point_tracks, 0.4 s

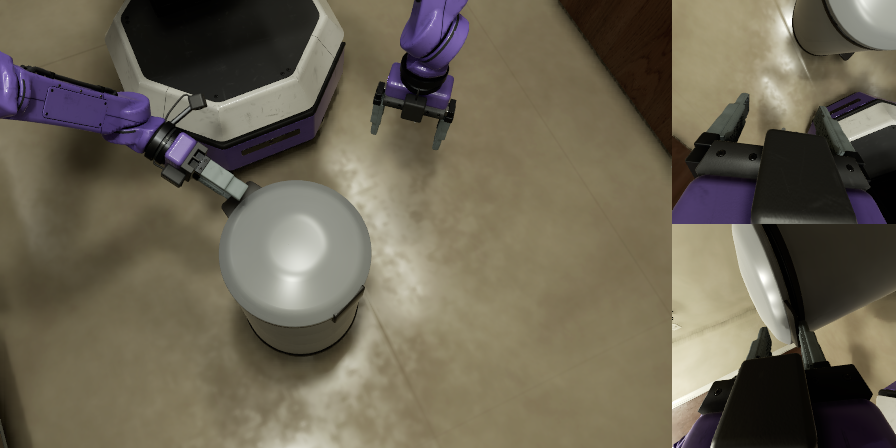R -166 -54 973, 81 55 20, -29 8 95, 41. L 117 -153 972, -7 50 86, -97 -25 7, 94. Camera 1278, 3 -35 -94
0: (172.3, 148.7, 0.949)
1: (237.3, 188.1, 0.944)
2: (232.5, 192.8, 1.003)
10: (420.1, 79.1, 0.869)
11: (372.5, 122.3, 0.976)
12: (439.4, 138.9, 0.969)

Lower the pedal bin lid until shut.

0: (173.5, 151.2, 0.961)
1: (237.5, 189.3, 0.953)
2: (233.6, 194.8, 1.011)
10: (420.1, 79.1, 0.869)
11: (372.4, 122.3, 0.976)
12: (439.3, 138.9, 0.969)
